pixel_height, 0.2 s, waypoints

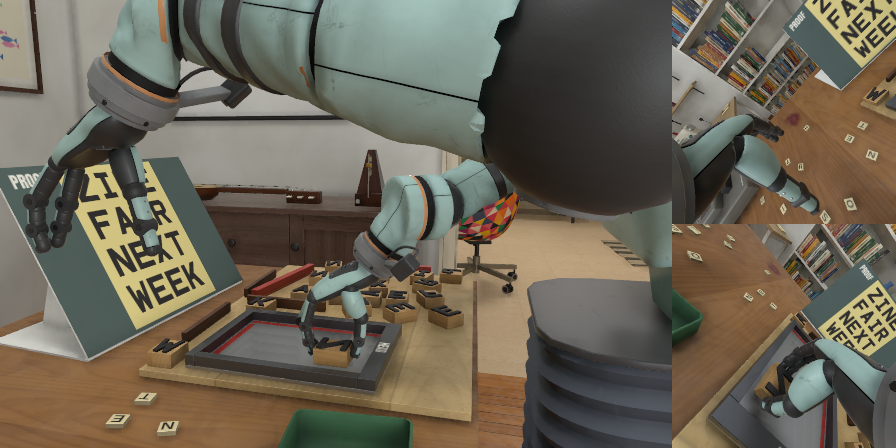R -3 261 606, 0 100 0, -96 1 27, 39, tips 13 13 105, 17 65 106, 3 65 105. L -196 87 419, 0 100 0, 96 0 -28, 81, tips 13 10 103, 18 -89 104, 3 -90 105. Base. Camera 313, 0 17 99, 100 0 0

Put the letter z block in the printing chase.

R333350047500500500485t501513498i500493499m500495499 L099240226 B500500500
